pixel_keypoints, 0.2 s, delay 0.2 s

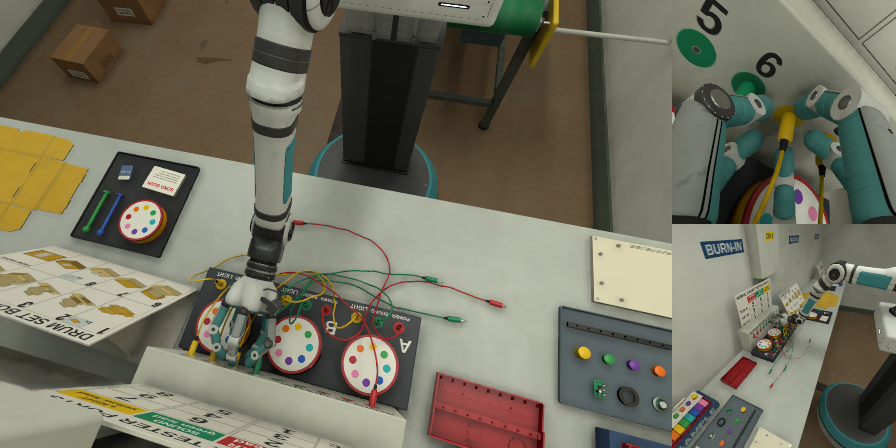R -185 248 661, -24 97 -9, -91 -20 36, 36, tips 0 -27 146, 25 -8 146, 15 21 146, -15 21 146, -25 -8 146. Base. Camera 819, -6 -39 -92

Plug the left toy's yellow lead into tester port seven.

R421588497417689496391673499t500501500i501499500m501501500r499500500l499500501 B500500500
